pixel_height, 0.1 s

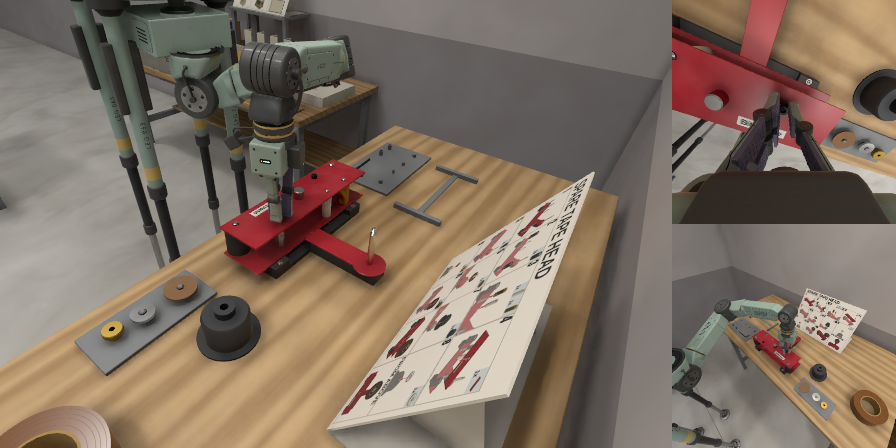R -84 409 567, 0 100 0, -24 0 -97, 10. Base. Camera 522, 3 61 79, 100 -5 0

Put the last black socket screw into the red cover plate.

R277209113500515500490
